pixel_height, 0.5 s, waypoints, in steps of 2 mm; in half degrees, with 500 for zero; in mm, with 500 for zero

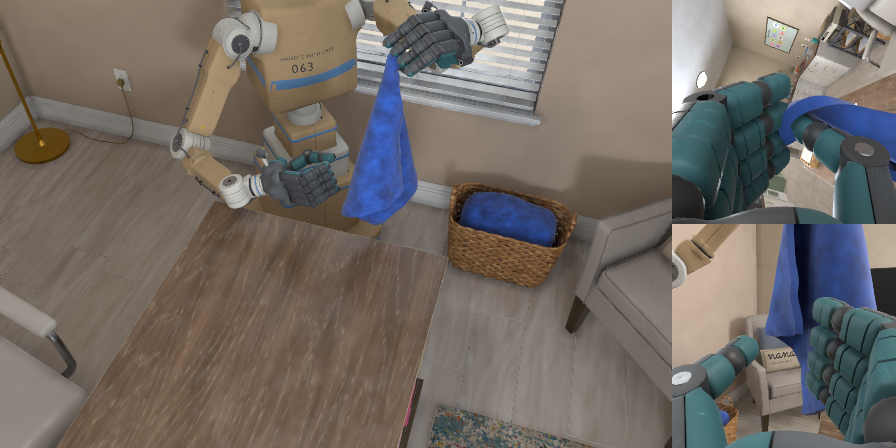R -25 1162 1278, 95 -30 2, 1 -1 -100, 52, tips 0 -40 180, 43 37 183, 14 37 183, -14 37 183, -43 37 183. L 149 786 1232, -82 -4 -57, -23 94 26, 0, tips 0 17 180, 43 -4 183, 14 -4 183, -14 -4 183, -43 -4 183. Camera 2145, 0 73 68, 100 0 0

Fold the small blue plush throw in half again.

R324163489500481495501t500500499i500500500m500500500r500500500l500500500 L395049680498535503500t500477489i500511495m500511495r500511495l500511495
